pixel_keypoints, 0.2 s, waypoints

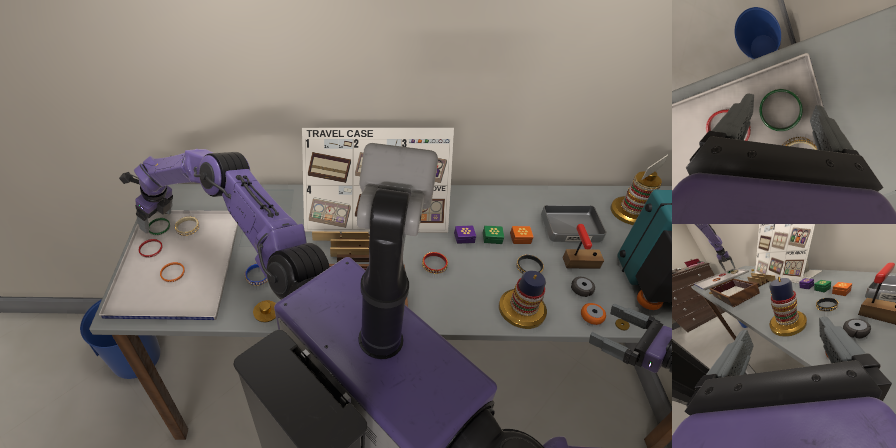R 598 223 1139, -69 -34 64, 71 -51 49, 94. L -532 -16 1522, -24 55 80, 53 -61 59, 80. Base. Camera 1858, -2 -70 -71

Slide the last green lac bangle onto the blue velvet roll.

R827689500 L320456503 B500500500
